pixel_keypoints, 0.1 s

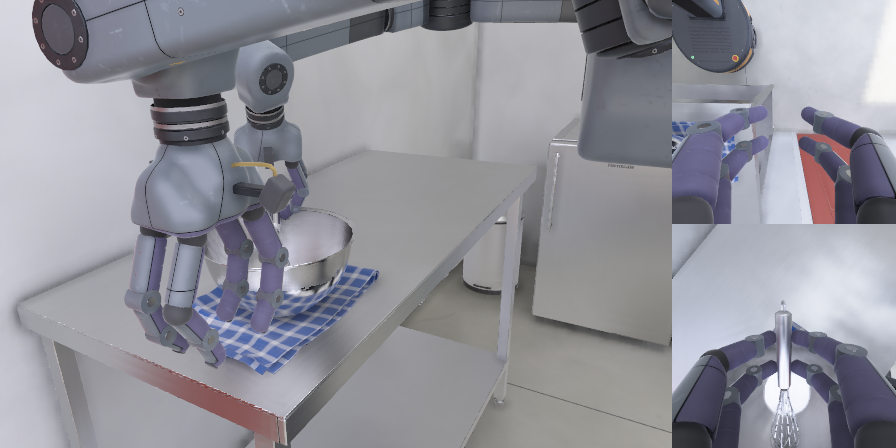R -111 -37 979, 0 72 69, 99 -8 8, 16, tips 22 -18 176, 22 18 176, -22 17 176, -22 -18 176. L -108 95 505, 5 93 36, -53 33 -78, 42, tips 22 30 176, 22 -30 176, -22 -30 176, -22 30 176. Camera 453, -4 -93 -35

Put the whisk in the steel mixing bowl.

R433388500427469500450467500t500497500i500503500m500503500r500497500 L367468500358675496408626503t500500500i500499500m500500500r500500500
